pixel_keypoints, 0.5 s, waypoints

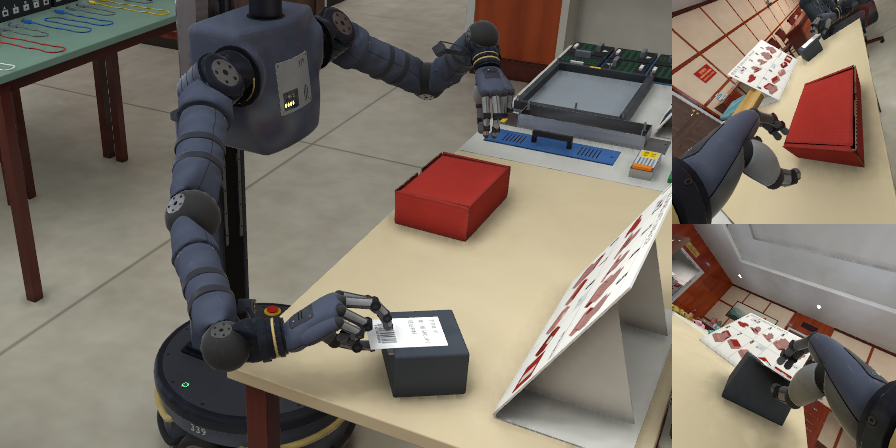R 59 162 1312, 87 39 30, 48 -80 -36, 31, tips 15 24 124, 24 69 125, 7 70 125, -10 40 66, -21 39 59. L 325 -205 1907, 1 98 22, -10 -22 97, 56, tips 15 -11 125, 24 -82 125, 6 -82 126, -10 -40 66, -22 -39 60. Base. Camera 1624, 1 -89 -46

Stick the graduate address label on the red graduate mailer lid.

R468618500532676498545645501t500505500i500496500m500494500r500500500l500500500 L649274500642355502652361499t500501500i500500500m500500500r500500500l500500500 B500500500
